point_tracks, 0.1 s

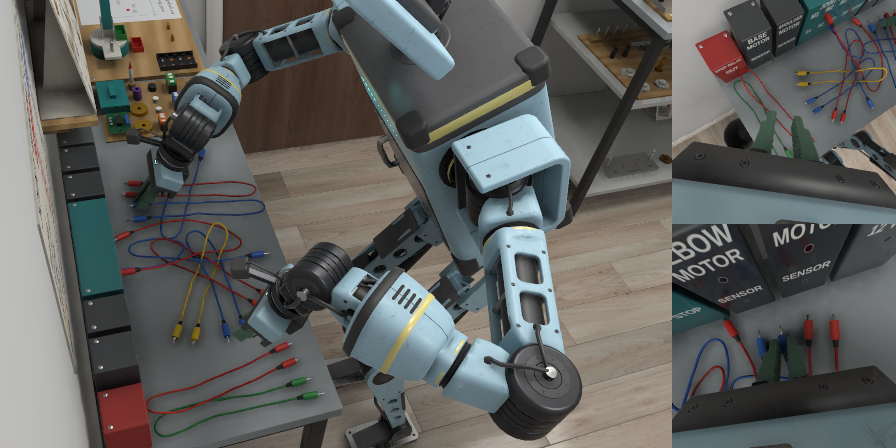R -394 -46 1481, -59 64 49, -25 -72 64, 11. L -137 156 1116, -56 42 72, 39 -63 67, 23. Base. Camera 1110, 13 -68 -72
0: (169.4, 159.7, 1.422)
1: (141.7, 205.5, 1.471)
2: (140.5, 194.9, 1.491)
10: (285.3, 297.8, 1.030)
11: (251.7, 314.6, 1.130)
12: (238.6, 335.0, 1.101)
base: (0.000, 0.000, 0.000)

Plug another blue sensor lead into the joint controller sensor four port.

0: (168.8, 148.2, 1.401)
1: (140.5, 193.1, 1.453)
2: (139.7, 186.2, 1.466)
10: (285.4, 297.8, 1.030)
11: (251.8, 314.6, 1.130)
12: (238.7, 335.0, 1.101)
